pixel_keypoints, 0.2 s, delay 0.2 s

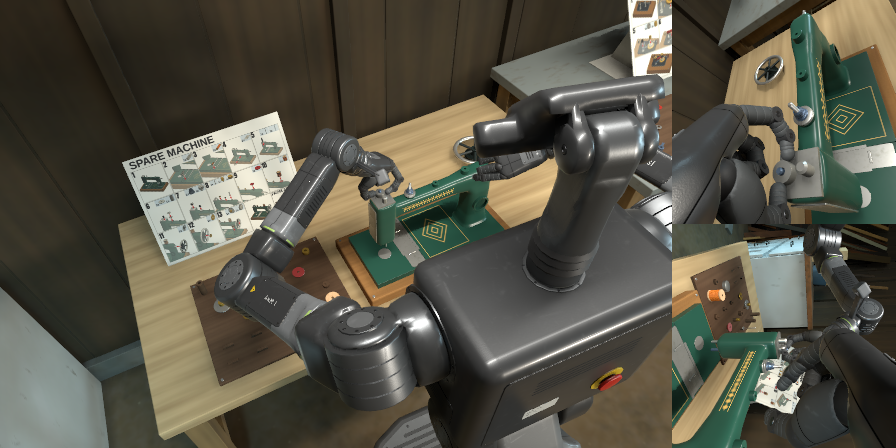R 321 -110 1073, -48 11 87, -79 37 -48, 10, tips 15 29 124, 15 64 125, 6 43 75, -10 40 66, -22 39 59. L 100 -66 1118, 9 66 75, -70 58 -43, 5, tips 7 -32 107, 28 -59 108, 6 -45 69, -10 -41 63, -22 -41 56. Base. Camera 1036, -8 -66 -75

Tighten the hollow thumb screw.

R690406500650419502639428499t500500500i499501501m500500500r500500499l500500500 L541395501538461500547450502t510504500i491493500m500500499r500500500l500500500 B500500500
